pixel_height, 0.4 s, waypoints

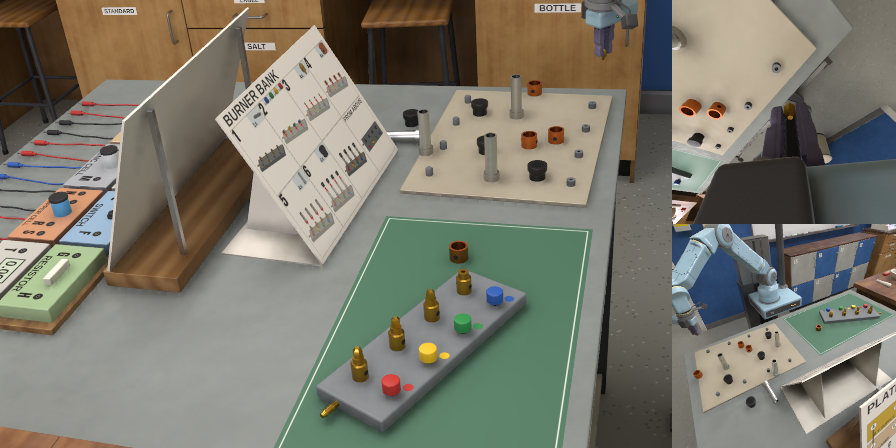R 458 724 1774, 0 100 1, 86 0 52, 12. Base. Camera 860, -6 52 85, 99 11 0

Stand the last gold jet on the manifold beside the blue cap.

R577074145499492500494
